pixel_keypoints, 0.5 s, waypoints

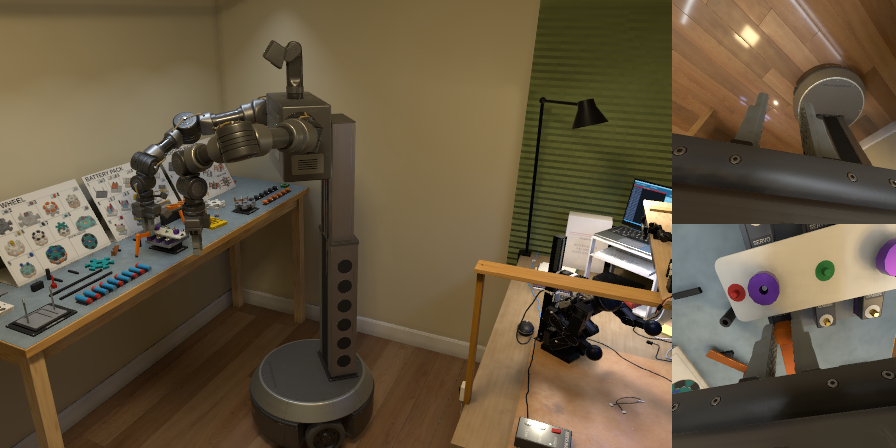R -746 33 2172, -1 93 37, 91 16 -39, 17. L -437 81 1723, 0 93 36, -9 -36 93, 34. Base. Camera 900, 0 -93 -36

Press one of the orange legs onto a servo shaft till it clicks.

R310469500309509501318512499 L359483500363531500361542500 B499500500
